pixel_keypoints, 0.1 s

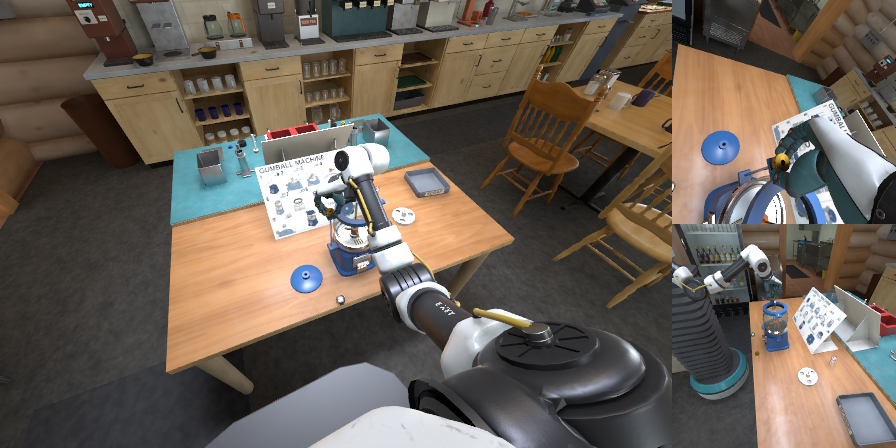R -18 -38 772, 2 66 75, -94 -24 23, 17, tips 16 30 124, 24 62 125, 6 63 125, -9 41 57, -21 41 52. Base. Head -25 48. Camera 839, 0 -67 -74

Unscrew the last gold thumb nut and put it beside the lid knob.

R492432501497479508490480493t499518494i499493498m500492497r499501499l500501499 B500500500 E501500
